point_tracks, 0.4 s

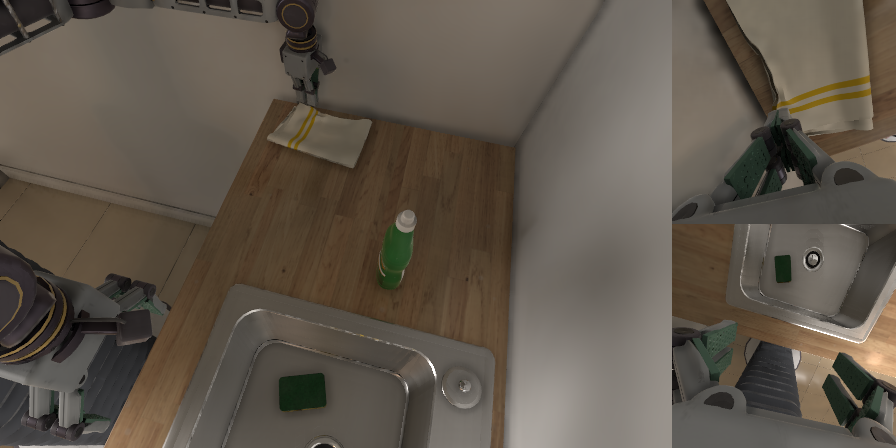R -242 150 429, -2 49 87, -25 84 -48, 112. L -69 -308 928, 1 46 89, -39 82 -42, 0. Camera 1625, 2 -49 -87
0: (50.4, 330.2, 0.325)
1: (146.6, 301.9, 0.461)
2: (83.9, 421.7, 0.397)
10: (302.2, 52.9, 0.822)
11: (304.6, 98.0, 0.924)
12: (308.1, 92.4, 0.932)

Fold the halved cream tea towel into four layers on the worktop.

0: (51.5, 331.4, 0.325)
1: (147.5, 302.7, 0.461)
2: (84.9, 422.7, 0.397)
10: (298.3, 64.8, 0.856)
11: (300.8, 107.1, 0.959)
12: (304.3, 101.6, 0.967)
